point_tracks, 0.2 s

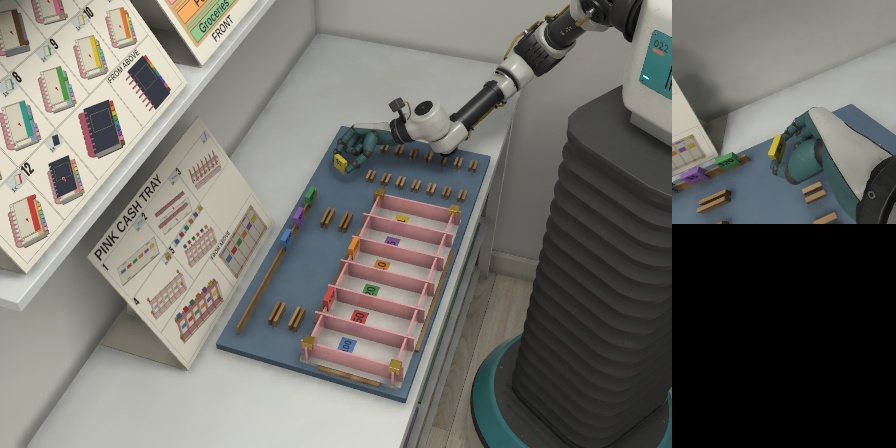R 17 -142 1850, -63 77 9, -59 -54 60, 19, tips 15 23 124, 15 70 125, 6 44 67, -10 42 59, -22 40 54. Base. Camera 1261, -2 -71 -70
0: (375.6, 120.0, 1.840)
1: (347.6, 165.4, 1.838)
2: (337.6, 157.0, 1.862)
3: (0.015, 0.023, 0.124)
4: (0.015, 0.070, 0.125)
5: (0.006, 0.044, 0.067)
6: (-0.010, 0.042, 0.059)
7: (-0.022, 0.040, 0.054)
base: (0.000, 0.000, 0.000)

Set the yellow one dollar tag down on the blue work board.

0: (375.7, 126.9, 1.852)
1: (345.9, 170.4, 1.855)
2: (339.8, 165.2, 1.869)
3: (0.016, 0.029, 0.123)
4: (0.016, 0.065, 0.124)
5: (0.006, 0.044, 0.066)
7: (-0.021, 0.040, 0.053)
